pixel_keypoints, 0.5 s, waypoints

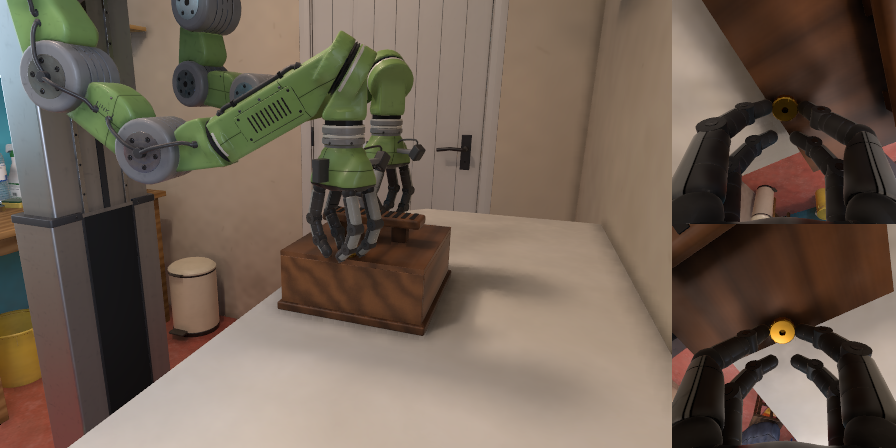R 10 35 694, 0 97 26, 68 19 -70, 24, tips 19 -21 147, 18 19 146, -18 15 147, -18 -15 147. L 93 -23 912, 0 97 26, -79 16 -59, 24, tips 18 21 147, 18 -19 147, -18 -14 147, -18 14 147. Base. Camera 333, 0 -97 -26

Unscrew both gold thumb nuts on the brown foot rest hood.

R506413500495528503517538498t500500500i500502500m500491500r500509500 L548389500537484498556479502t500501500i500498500m500510500r500491500 B500500500
